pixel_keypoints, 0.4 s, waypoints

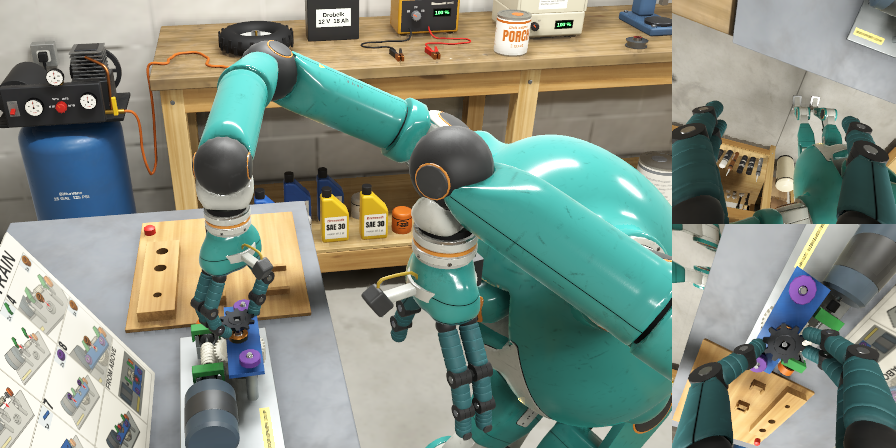R -139 129 1019, 1 86 51, -71 36 -60, 40, tips 0 -29 145, 12 28 147, -12 28 147. L 101 152 748, 1 86 51, -41 -46 78, 126, tips 0 75 145, 12 -74 147, -12 -74 147. Base. Camera 742, -1 -86 -51

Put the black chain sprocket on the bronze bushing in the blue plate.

R394537505414633501389654510t500510498i500493499m500491498
